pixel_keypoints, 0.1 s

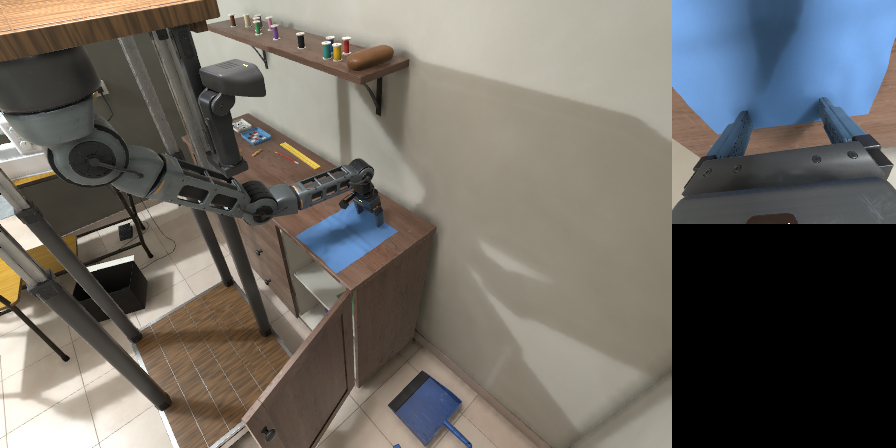R 126 -28 1266, 21 63 75, -65 -49 59, 94. Camera 1650, -5 -74 -67

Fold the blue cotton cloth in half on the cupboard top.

R524458494539502495518481495
